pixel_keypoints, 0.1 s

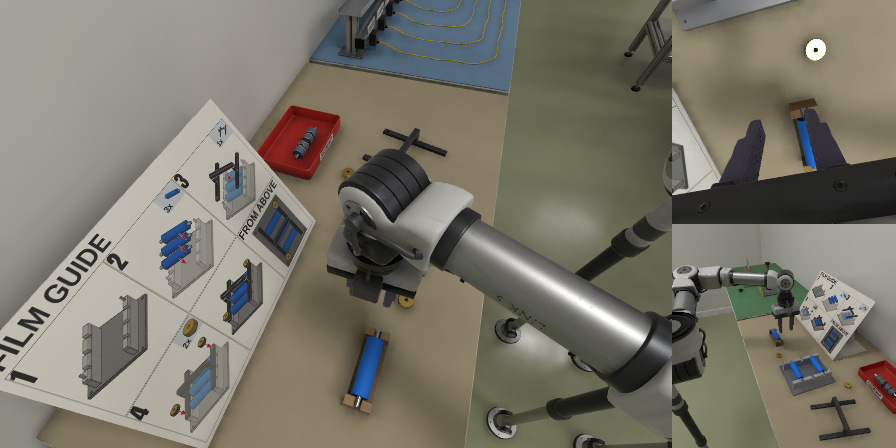R 51 99 489, 4 56 83, 94 26 -22, 40. Base. Camera 576, -4 -56 -82

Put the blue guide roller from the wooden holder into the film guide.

R539596443514637455555658453 B500500500
